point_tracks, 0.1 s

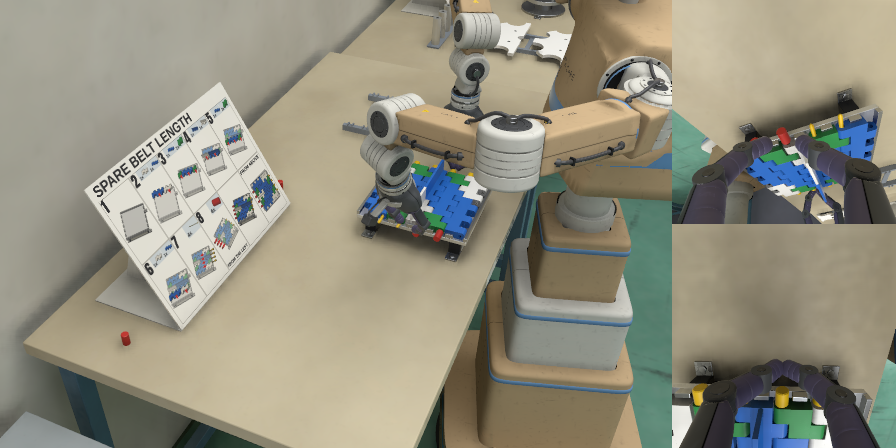R 267 -132 1651, 0 80 60, 91 25 -33, 0, tips 0 -8 146, 0 4 147. L 134 -2 1416, 22 47 85, -74 -48 46, 21, tips 0 19 146, 0 -19 146. Base. Camera 1830, 0 -79 -61
0: (462.0, 114.5, 1.579)
1: (451.8, 161.9, 1.654)
2: (460.6, 163.9, 1.648)
3: (0.000, -0.008, 0.146)
4: (0.000, 0.004, 0.147)
10: (396.6, 189.4, 1.313)
11: (397.7, 216.6, 1.425)
12: (414.9, 227.1, 1.406)
13: (0.000, 0.019, 0.146)
14: (0.000, -0.019, 0.146)
base: (0.000, 0.000, 0.000)

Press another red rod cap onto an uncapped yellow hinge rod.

0: (462.2, 114.5, 1.579)
1: (452.0, 161.9, 1.654)
2: (460.8, 163.9, 1.648)
3: (0.000, -0.002, 0.143)
4: (0.000, -0.005, 0.142)
10: (398.7, 179.6, 1.313)
11: (397.0, 213.1, 1.421)
12: (412.8, 224.7, 1.399)
